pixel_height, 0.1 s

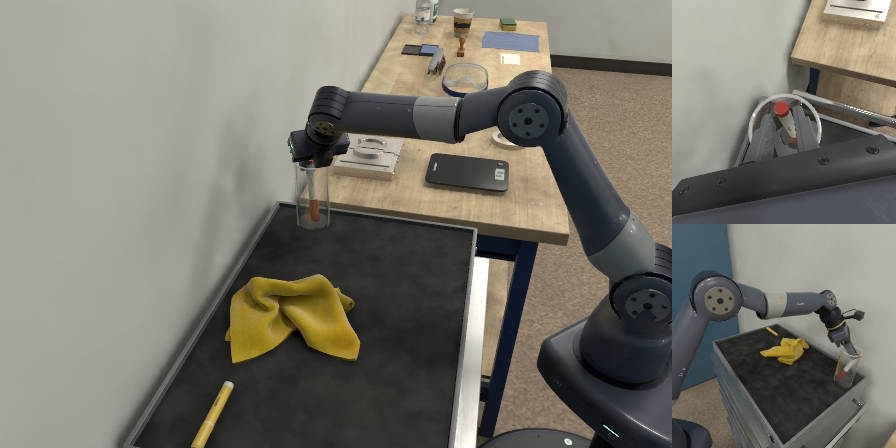R -55 609 1106, -20 79 58, 94 0 33, 24. Camera 756, 0 57 82, 100 0 0

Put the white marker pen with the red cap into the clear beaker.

R310162147500500500507
